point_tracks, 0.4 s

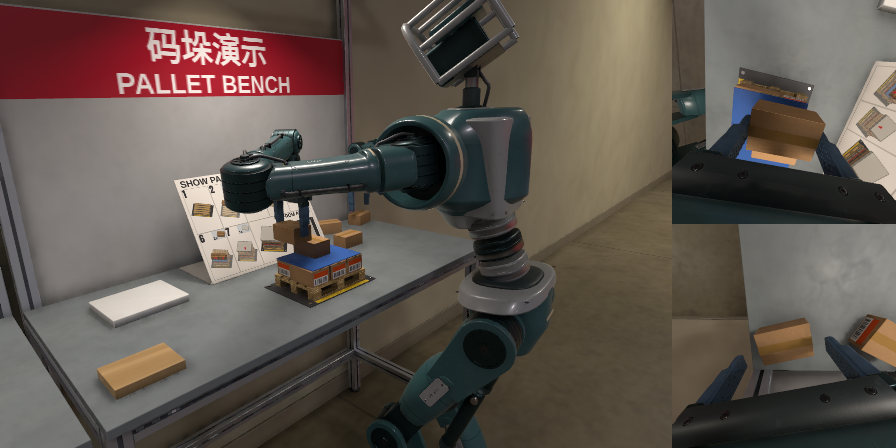R 90 -75 1707, 4 97 26, -52 24 -82, 109. L -108 11 1085, 4 97 25, -70 -15 70, 82. Base. Camera 444, -4 -97 -26
0: (357.7, 172.7, 1.676)
1: (366.1, 200.4, 1.759)
2: (350.1, 207.1, 1.654)
10: (287.8, 179.0, 1.055)
11: (278.4, 224.2, 1.121)
12: (304.7, 230.8, 1.050)
base: (0.000, 0.000, 0.000)

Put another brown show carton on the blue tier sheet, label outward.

0: (357.0, 172.8, 1.675)
1: (365.5, 200.4, 1.759)
2: (349.4, 207.1, 1.654)
10: (288.0, 178.9, 1.055)
11: (279.2, 224.2, 1.119)
12: (304.0, 230.5, 1.052)
